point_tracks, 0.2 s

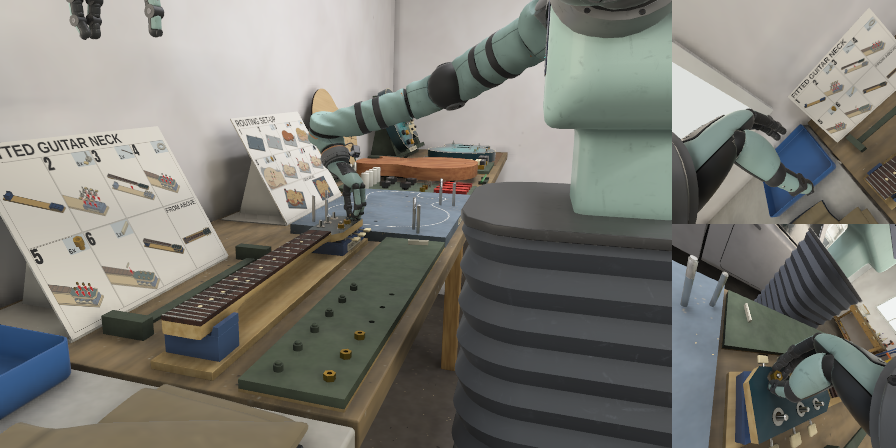R 36 -21 1225, 0 97 23, 48 21 -85, 9, tips 13 27 104, 20 50 105, 6 49 105. L -227 -209 599, 0 97 24, 94 8 -32, 70, tips 12 2 105, 18 -80 105, 3 -81 105. Base. Camera 329, 0 -97 -24
0: (351.9, 158.0, 1.197)
1: (348.2, 212.0, 1.237)
2: (355.0, 214.6, 1.212)
3: (0.013, 0.027, 0.104)
4: (0.020, 0.050, 0.105)
5: (0.006, 0.049, 0.105)
10: (110.8, -99.3, 0.570)
11: (156.8, 24.8, 0.584)
12: (87.3, 27.3, 0.613)
13: (0.012, 0.002, 0.105)
14: (0.018, -0.080, 0.105)
15: (0.003, -0.081, 0.105)
base: (0.000, 0.000, 0.000)

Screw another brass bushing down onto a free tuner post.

0: (351.9, 158.0, 1.197)
1: (349.3, 212.4, 1.233)
2: (353.9, 214.2, 1.216)
3: (0.013, 0.032, 0.103)
4: (0.019, 0.046, 0.104)
5: (0.005, 0.044, 0.104)
10: (110.8, -99.3, 0.570)
11: (156.8, 24.8, 0.584)
12: (87.4, 27.3, 0.614)
14: (0.017, -0.080, 0.105)
